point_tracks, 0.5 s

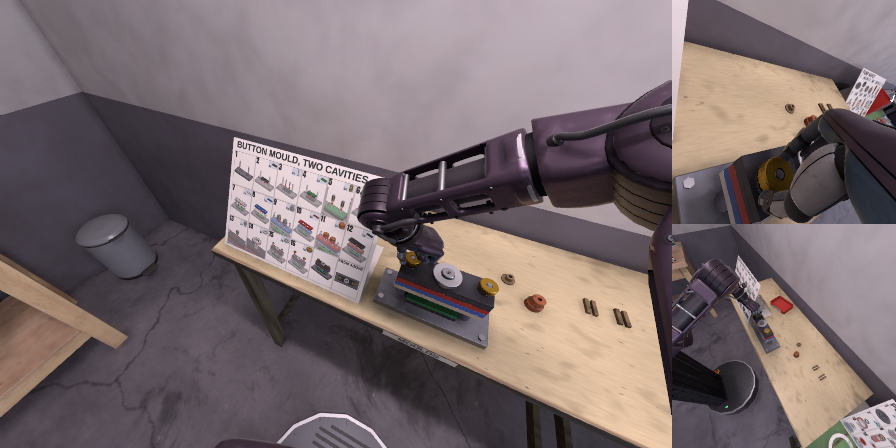R 158 70 504, 0 69 73, 98 -16 15, 18, tips 13 18 104, 13 59 105, 5 38 53, -9 35 47, -18 35 43. Base. Camera 562, 0 -69 -72
0: (428.5, 215.8, 0.417)
1: (403.8, 259.0, 0.501)
2: (420.9, 255.7, 0.507)
3: (0.013, 0.018, 0.104)
4: (0.013, 0.059, 0.105)
5: (0.005, 0.038, 0.053)
6: (-0.009, 0.035, 0.047)
7: (-0.018, 0.035, 0.043)
base: (0.000, 0.000, 0.000)

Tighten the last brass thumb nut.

0: (428.3, 215.9, 0.417)
1: (401.3, 259.6, 0.501)
2: (423.1, 255.4, 0.508)
3: (0.013, 0.012, 0.104)
4: (0.013, 0.067, 0.105)
5: (0.005, 0.037, 0.059)
6: (-0.009, 0.034, 0.052)
7: (-0.017, 0.033, 0.047)
